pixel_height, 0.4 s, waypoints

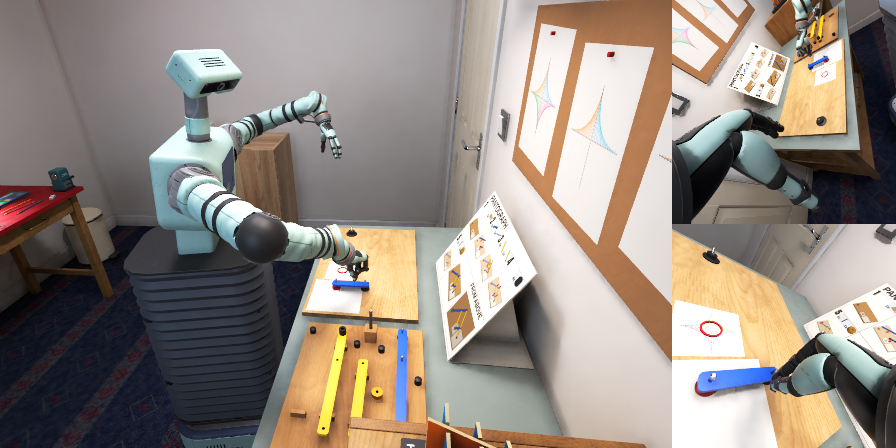R 27 657 924, -3 99 12, 82 -4 58, 0, tips 11 34 105, 14 41 105, 6 37 62. L -46 461 1475, 0 100 0, -57 0 82, 81, tips 13 10 103, 18 -89 104, 3 -90 105. Base. Camera 734, -2 46 89, 100 5 0

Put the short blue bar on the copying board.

R351273077493444495500t502504499i499501500m500500500 L329152273 B500500500
